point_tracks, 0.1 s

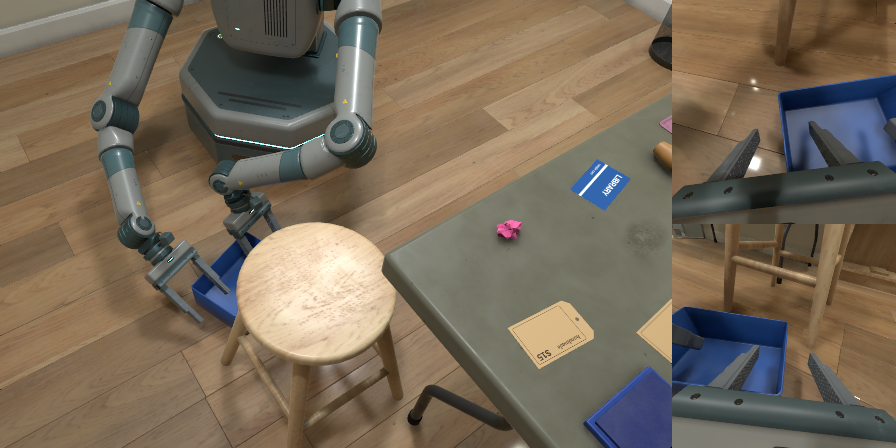R -315 202 1363, 68 72 17, -55 64 -53, 90. L -181 80 1487, 36 76 54, -55 64 -53, 91. Camera 1295, 6 -61 -79
0: (176.4, 269.7, 1.342)
1: (225.1, 287.5, 1.392)
2: (196.0, 319.0, 1.333)
10: (250.0, 218.8, 1.422)
11: (257.0, 265.6, 1.457)
12: (281.5, 238.7, 1.516)

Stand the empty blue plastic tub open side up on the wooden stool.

0: (176.4, 269.6, 1.342)
1: (225.1, 287.5, 1.392)
2: (195.9, 319.0, 1.333)
10: (250.2, 218.8, 1.422)
11: (257.1, 265.7, 1.457)
12: (281.6, 238.8, 1.516)
